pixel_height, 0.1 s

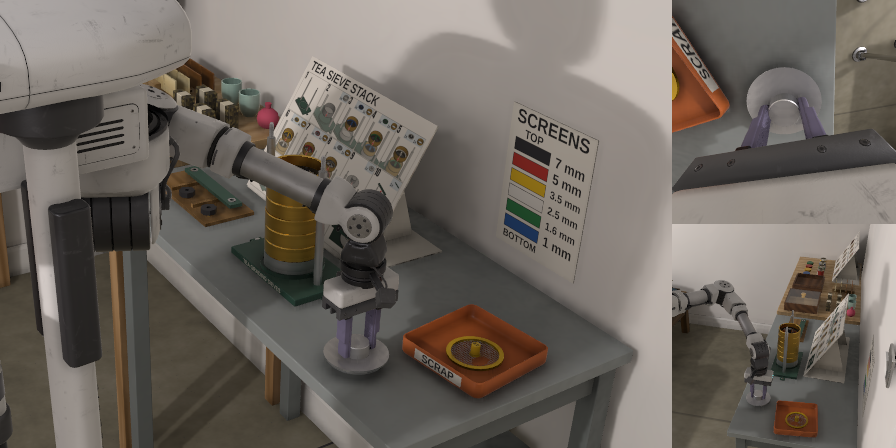R 80 921 1379, 0 100 0, -81 0 -58, 39. Base. Camera 959, 2 46 89, 100 -5 0

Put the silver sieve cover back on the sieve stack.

R358321078500500500490 B500500500
